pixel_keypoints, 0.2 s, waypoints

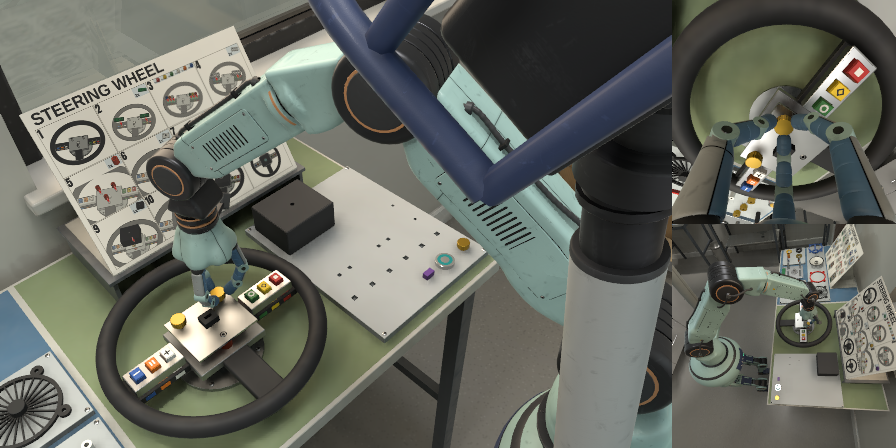R -192 106 983, 4 74 67, 75 42 -51, 19, tips 0 -18 147, 16 9 147, -15 8 146. Base. Camera 823, -5 -73 -68

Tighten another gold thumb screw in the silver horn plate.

R367516500377591497385603503t500507497i492495496m507496497 B500500500
